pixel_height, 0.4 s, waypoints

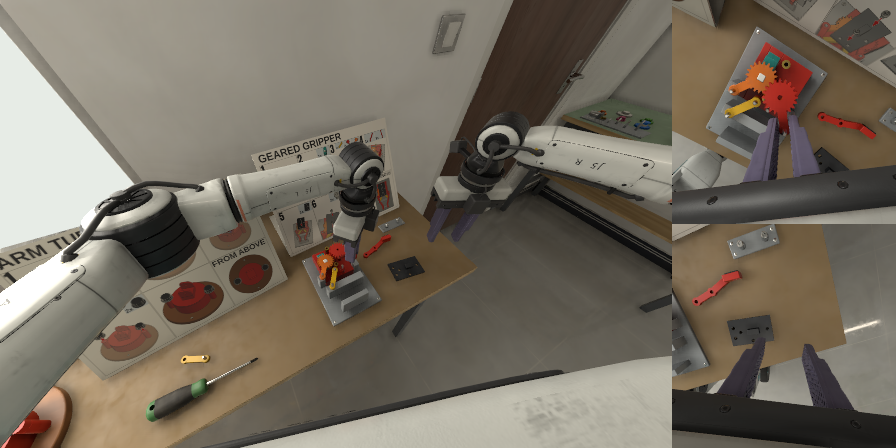R 267 436 346, 0 100 0, 100 0 2, 51. L 40 473 318, 0 100 0, 39 0 92, 15. Base. Head -10 49. Camera 568, 0 75 66, 100 0 0

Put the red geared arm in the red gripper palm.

R443235132 L352254083500509500485 B500500500
